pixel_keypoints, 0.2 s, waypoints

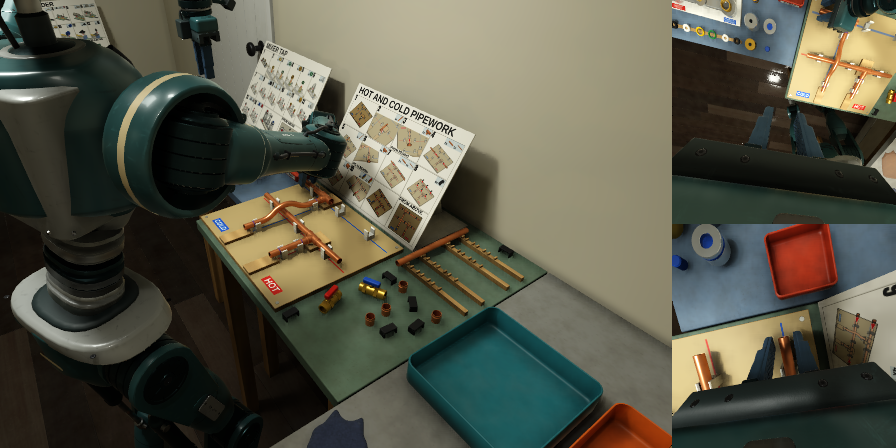R -80 -123 1287, -22 58 78, 82 -33 47, 27. L -298 -351 1049, 0 82 58, 57 48 -67, 30. Base. Camera 683, 1 -82 -58

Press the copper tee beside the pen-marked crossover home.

R479384493463434492480426495 L361187500374275500366267500 B500500500
